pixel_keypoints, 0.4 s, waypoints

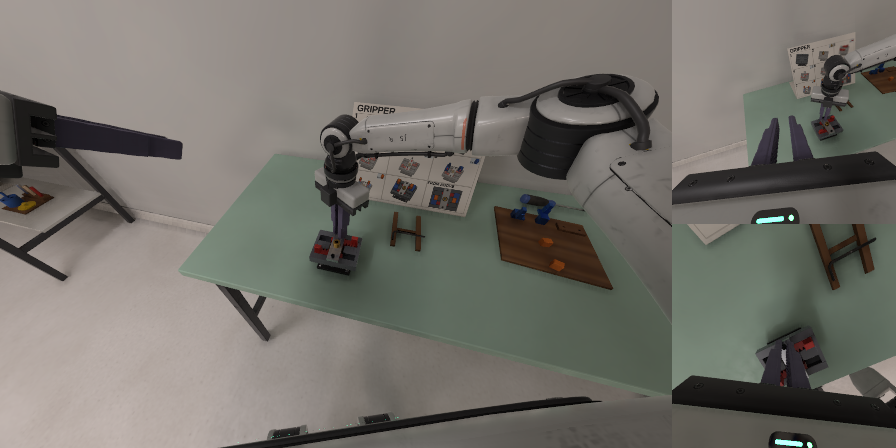R 11 18 593, 0 68 73, 65 56 -52, 9. L -233 -104 303, 35 -15 92, 90 32 -29, 19. Base. Head -7 48. Camera 530, 0 -67 -74

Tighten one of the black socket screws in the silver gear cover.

R505456502504504501503513502 L180348502338388501318379501 B500500501 E500500
